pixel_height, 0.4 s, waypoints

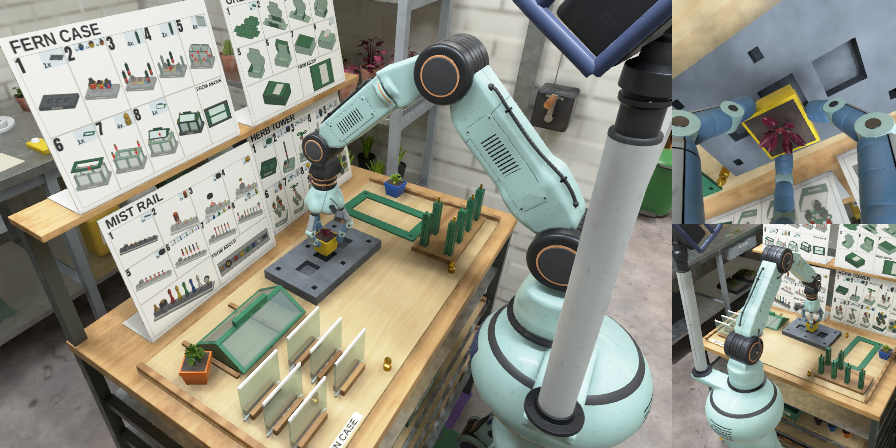R -27 718 982, 0 100 -1, -99 0 12, 51, tips 0 -35 146, 25 14 146, -32 19 146. Base. Camera 810, 0 57 82, 100 0 0

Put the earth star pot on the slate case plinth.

R324237086500500500485t500509498i492496497m511492496
